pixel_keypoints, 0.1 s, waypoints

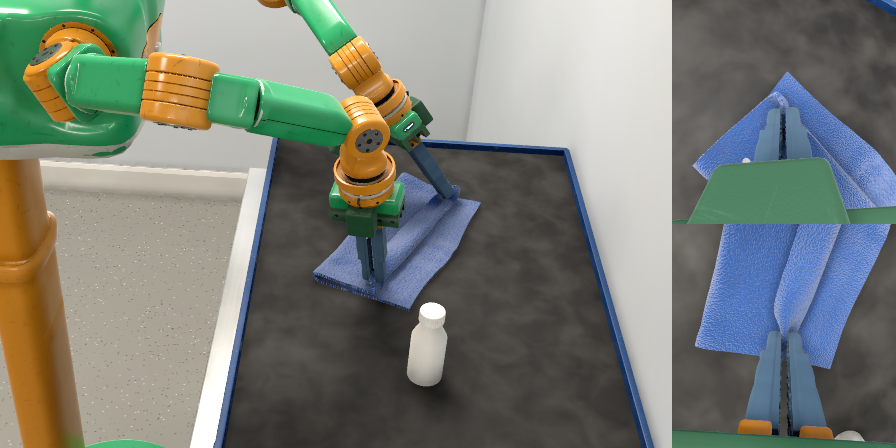R 48 58 1222, 9 71 69, 96 12 -25, 4. L 151 -51 1374, 55 69 47, 36 31 -88, 3. Camera 787, 5 -81 -58

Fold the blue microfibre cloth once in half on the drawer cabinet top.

R530468501530570501545573501 L561356502609452503603446500
